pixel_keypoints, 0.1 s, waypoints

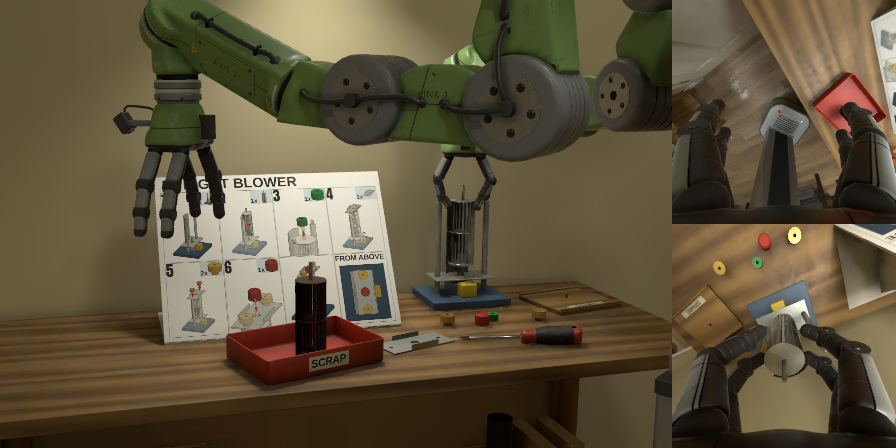R 248 -43 1618, -1 98 18, -99 -3 12, 36, tips 19 -26 147, 18 26 147, -18 30 147, -18 -30 147. L -202 -9 1089, 0 98 18, 30 -17 94, 126, tips 18 74 147, 18 -74 147, -18 -74 147, -18 74 147. Base. Camera 1298, 0 -98 -18

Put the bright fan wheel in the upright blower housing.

R627378500641470500609469500t500500501i500500500m500467488r500531489 L343352500 B500500500
